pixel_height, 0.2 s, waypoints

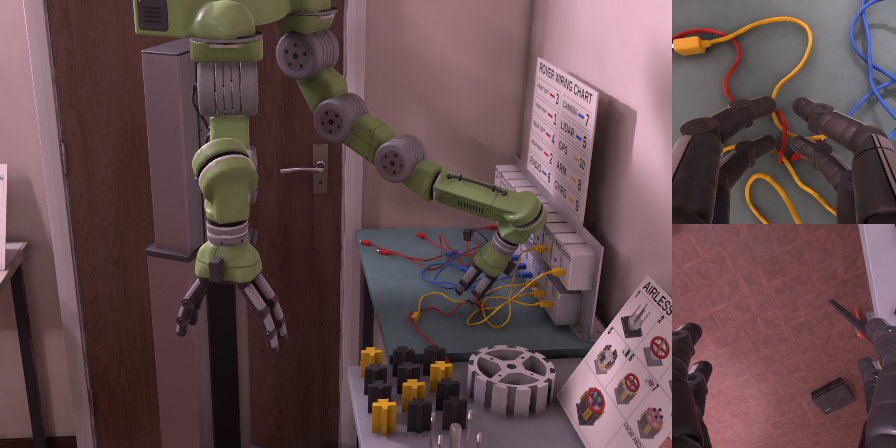R -153 622 1141, 0 100 0, 96 0 -29, 126, tips 18 -74 147, 18 74 147, -18 74 147, -18 -74 147. L 318 869 1780, -38 89 25, 54 0 84, 12, tips 18 14 147, 18 -14 147, -18 -14 146, -18 14 146. Base. Camera 918, 0 37 93, 100 -1 0

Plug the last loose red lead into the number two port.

R230329297500499500500 L469295044500500500500t500500500i500500500m500500500r500500501 B500500500
